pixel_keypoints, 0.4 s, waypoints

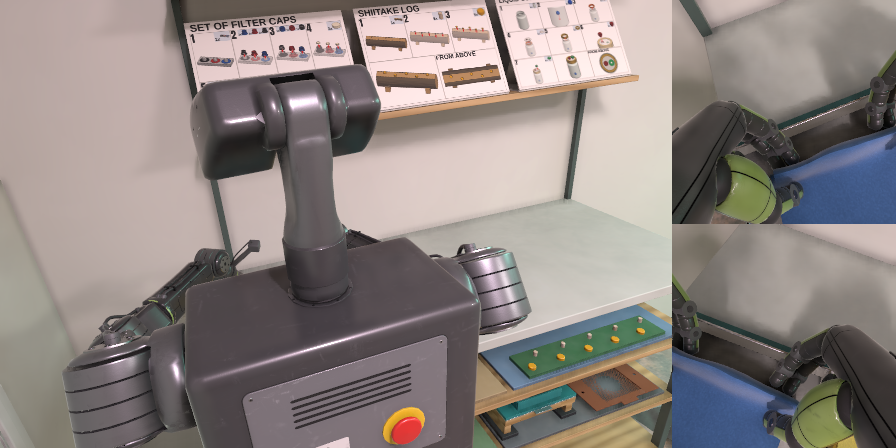R -95 200 1169, -24 97 11, -26 -17 95, 21, tips 15 29 124, 23 65 125, 6 65 125, -10 40 64, -22 39 57. L -203 222 1144, 51 81 29, 26 17 -95, 14, tips 15 -33 124, 24 -62 125, 6 -62 125, -10 -42 61, -21 -40 57. Base. Camera 699, -9 -91 -41

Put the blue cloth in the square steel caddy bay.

R474540500465606498462598505t500499500i500501500m500501500r500500502l501500503 L398565500425620498422611506t500505501i500496500m500497500r500501503l500500502 B500500500
